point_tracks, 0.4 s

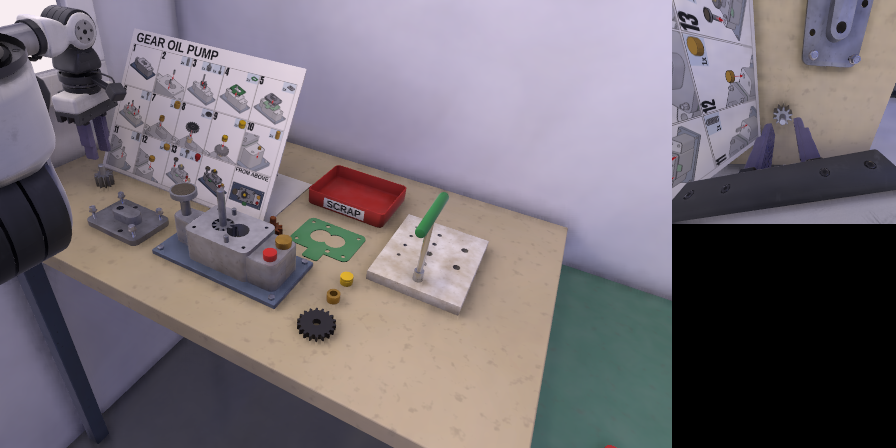R -468 -148 896, -8 82 57, -22 55 -81, 28. Base. Camera 517, 7 -81 -58
0: (82.4, 87.7, 0.827)
1: (104.7, 142.8, 0.915)
2: (89.1, 152.9, 0.877)
base: (0.000, 0.000, 0.000)

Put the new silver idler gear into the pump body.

0: (85.2, 106.3, 0.850)
1: (106.5, 158.2, 0.939)
2: (91.5, 168.7, 0.900)
